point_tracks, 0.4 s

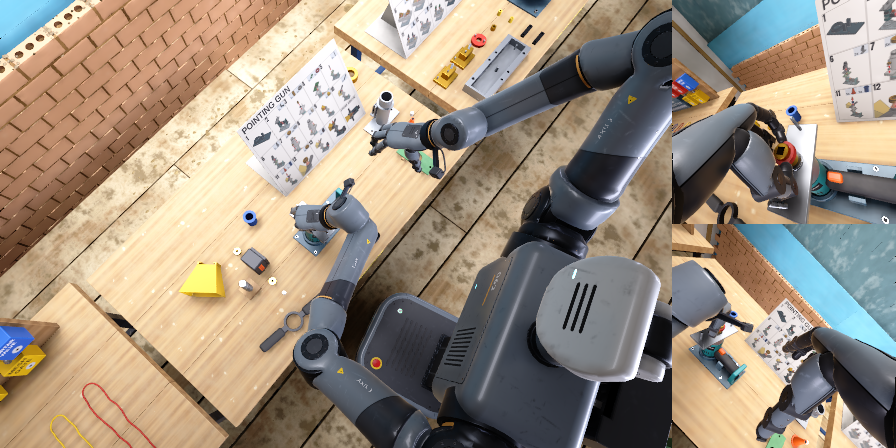R 147 -162 1012, 0 29 96, -89 -44 13, 96, tips 17 -13 122, 29 106 123, 6 107 125, -18 107 121. L -70 -13 1180, 1 20 98, 100 8 -3, 15, tips 17 -24 107, 26 -67 109, 6 -44 69, -13 -41 62. Base. Camera 1302, 0 -29 -96
0: (402.5, 132.3, 0.898)
1: (416.6, 166.8, 1.004)
2: (373.5, 147.1, 1.020)
3: (0.017, -0.013, 0.122)
4: (0.029, 0.106, 0.123)
5: (0.006, 0.107, 0.125)
6: (-0.018, 0.107, 0.121)
10: (307.1, 208.9, 1.063)
11: (316.5, 219.1, 1.180)
12: (304.4, 218.1, 1.181)
13: (0.017, -0.024, 0.107)
14: (0.026, -0.067, 0.109)
15: (0.006, -0.044, 0.069)
16: (-0.013, -0.041, 0.062)
base: (0.000, 0.000, 0.000)

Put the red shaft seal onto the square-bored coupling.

0: (402.5, 132.3, 0.897)
1: (416.6, 166.8, 1.004)
2: (373.5, 147.2, 1.020)
10: (307.3, 210.9, 1.068)
11: (316.3, 219.7, 1.185)
12: (305.0, 218.8, 1.186)
13: (0.017, -0.025, 0.107)
14: (0.026, -0.065, 0.108)
